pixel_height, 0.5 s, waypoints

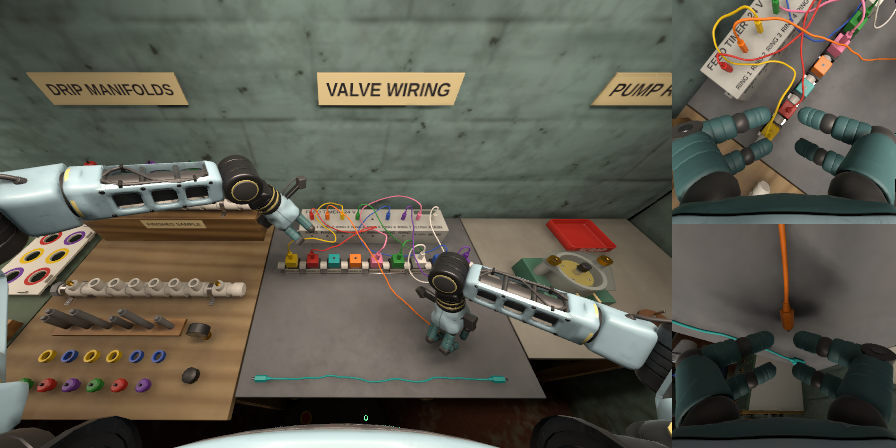R 289 611 150, 26 90 -35, 80 0 60, 16, tips 19 -16 109, 19 16 109, -19 16 109, -19 -16 109. L -89 446 378, 37 89 25, 62 -3 -79, 23, tips 19 19 109, 19 -19 110, -19 -19 109, -19 19 109. Base. Head 0 49. Camera 648, 0 75 66, 100 0 0

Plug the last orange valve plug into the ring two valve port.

R450339033500498500501t500500500i500500500m500500500r500500500 L288251190512546484499t500500500i500500500m500500500r500500500 B500500500
